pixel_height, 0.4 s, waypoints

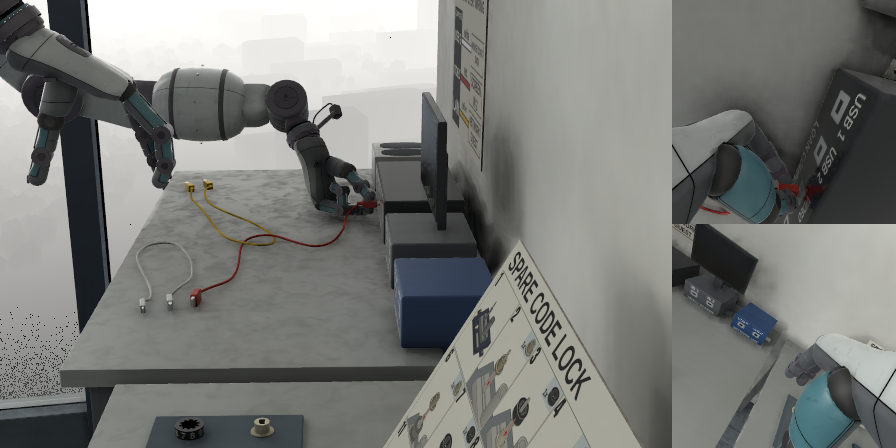R -277 285 1094, 0 100 0, 100 0 3, 119, tips 21 -14 152, 30 130 154, 6 130 155. L 49 513 1727, 70 16 -70, 20 -98 -2, 0, tips 22 -47 153, 26 -71 155, 9 -56 78. Base. Camera 556, 0 31 95, 100 1 0

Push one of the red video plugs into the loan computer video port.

R099170271t500500500i500500500m500500500 L371199045500500500500t504475490i503527488m500500500 B500500500
